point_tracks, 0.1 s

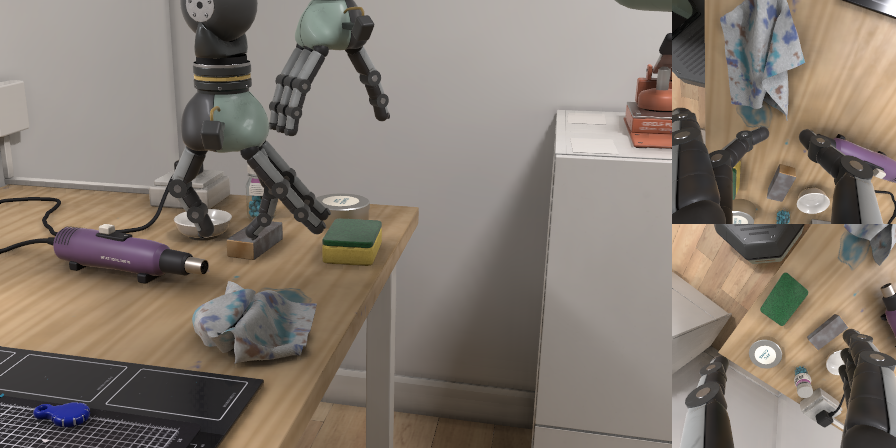R -3 -143 1068, 1 95 31, -86 16 -48, 126, tips 0 -75 145, 23 74 147, 0 74 147, -23 74 147. L -117 -1 896, 0 95 31, -100 -2 8, 34, tips 0 27 145, 23 -99 132, 0 -25 147, -23 -100 132. Camera 366, -1 -95 -31
0: (331.6, 19.1, 1.031)
1: (379.4, 108.3, 1.103)
2: (282.5, 119.2, 1.033)
3: (0.000, -0.075, 0.145)
4: (0.023, 0.074, 0.147)
5: (0.000, 0.074, 0.147)
6: (-0.023, 0.074, 0.147)
10: (223.3, 113.7, 0.859)
11: (204.2, 221.9, 0.898)
12: (252.9, 223.0, 0.893)
13: (0.000, 0.027, 0.145)
14: (0.023, -0.099, 0.132)
15: (0.000, -0.025, 0.147)
16: (-0.023, -0.100, 0.132)

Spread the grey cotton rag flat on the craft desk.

0: (332.0, 32.8, 1.037)
1: (379.5, 120.7, 1.109)
2: (283.1, 132.3, 1.039)
10: (223.8, 129.9, 0.863)
11: (204.7, 236.8, 0.903)
12: (253.2, 238.0, 0.898)
13: (0.000, 0.027, 0.144)
14: (0.023, -0.104, 0.128)
15: (0.000, -0.024, 0.147)
16: (-0.023, -0.103, 0.129)
